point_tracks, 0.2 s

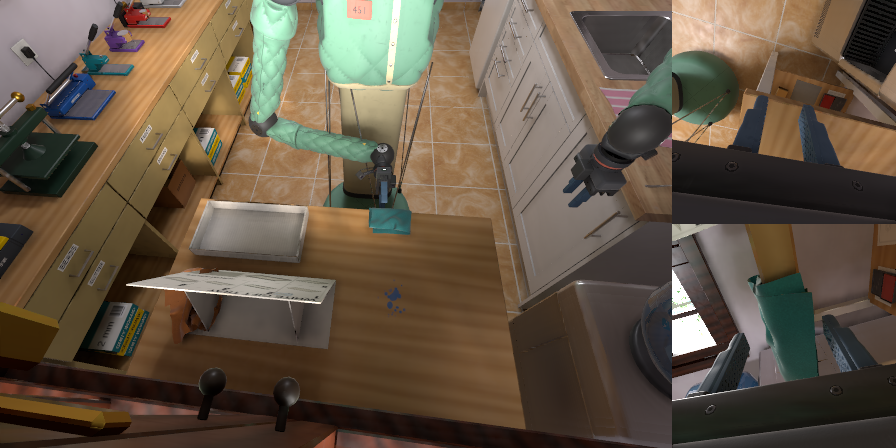R 162 -64 1059, -5 91 -40, 6 40 91, 75. L 583 -69 761, 5 52 85, -8 85 -52, 33. Base. Camera 868, -5 -53 -85
0: (381.8, 174.4, 1.107)
1: (383.3, 197.6, 1.016)
2: (381.1, 210.4, 1.103)
10: (605.2, 161.1, 0.659)
11: (575.0, 203.7, 0.747)
12: (568.1, 186.5, 0.775)
base: (0.000, 0.000, 0.000)

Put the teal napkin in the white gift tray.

0: (381.1, 177.0, 1.100)
1: (382.6, 200.6, 1.008)
2: (380.5, 213.2, 1.095)
10: (605.2, 161.0, 0.659)
11: (575.0, 203.6, 0.747)
12: (568.1, 186.4, 0.775)
